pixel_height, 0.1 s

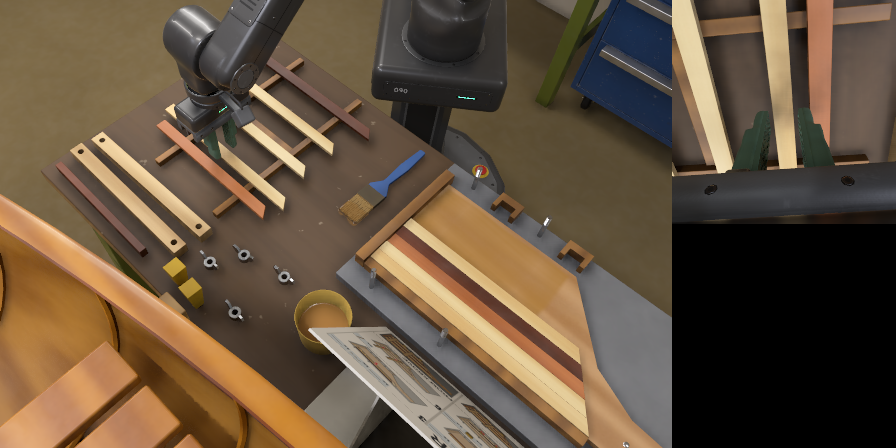R -175 806 651, 0 100 0, -69 0 -72, 24. Base. Camera 846, 2 85 53, 100 -2 0

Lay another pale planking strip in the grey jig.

R222144041 B500500500
